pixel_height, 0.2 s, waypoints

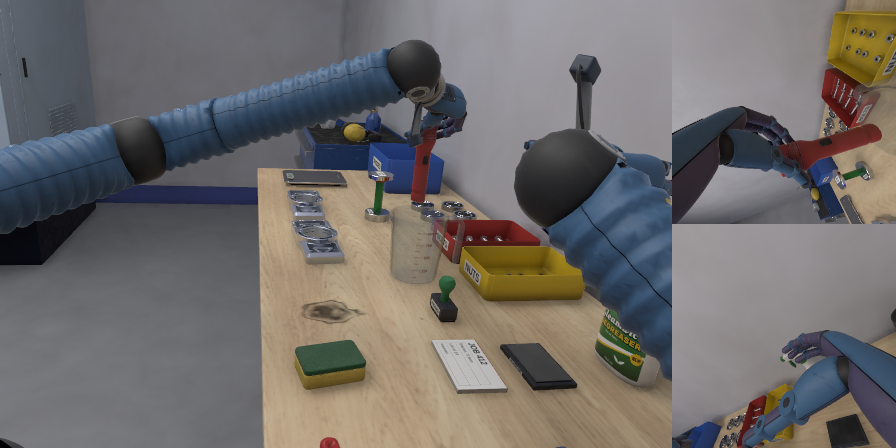R 322 112 603, 9 8 99, 98 15 -10, 116, tips 15 -27 139, 23 111 142, 6 111 142, -11 111 137. L 189 148 982, -14 57 81, -97 10 -24, 42, tips 15 -10 145, 23 -67 143, 5 -66 143, -10 -65 138. Camera 464, 2 34 94, 100 -6 0

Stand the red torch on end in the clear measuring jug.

R586158352500500500500 L425135306500500500485t501471500i498520493m501512495r500508497
